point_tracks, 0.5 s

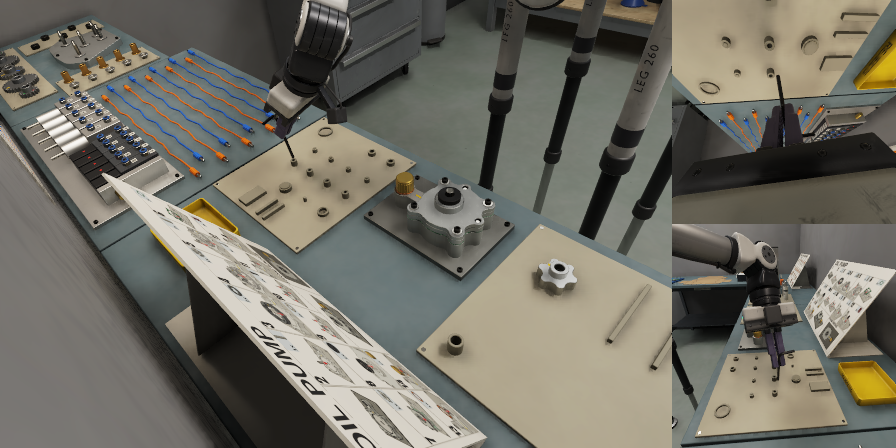R -96 -174 798, -34 43 83, -53 64 -55, 5. Base. Camera 527, -13 -69 -71
0: (300.5, 81.9, 0.698)
1: (286.4, 124.5, 0.805)
2: (278.4, 131.6, 0.791)
base: (0.000, 0.000, 0.000)

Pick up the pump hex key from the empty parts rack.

0: (319.1, 92.1, 0.715)
1: (290.5, 124.5, 0.816)
2: (284.6, 130.4, 0.805)
